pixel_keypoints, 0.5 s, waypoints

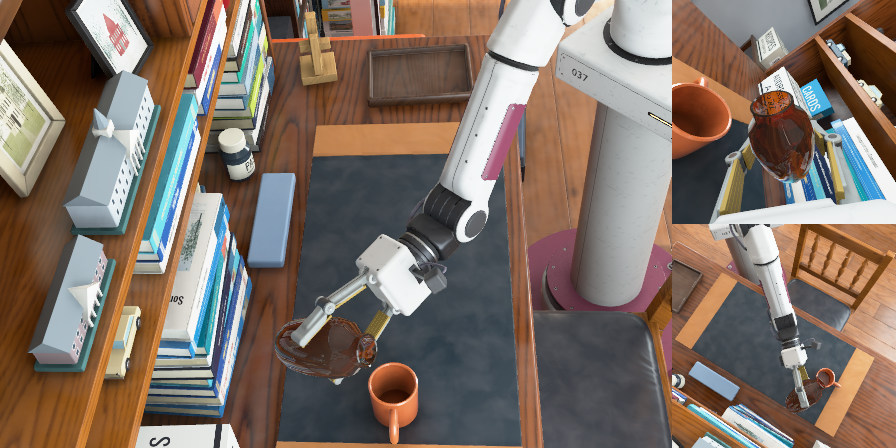R -19 176 1213, -69 70 -20, -48 -64 -60, 81. Camera 1143, -10 -64 -76

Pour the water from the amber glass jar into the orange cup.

R551601496501715497480668489
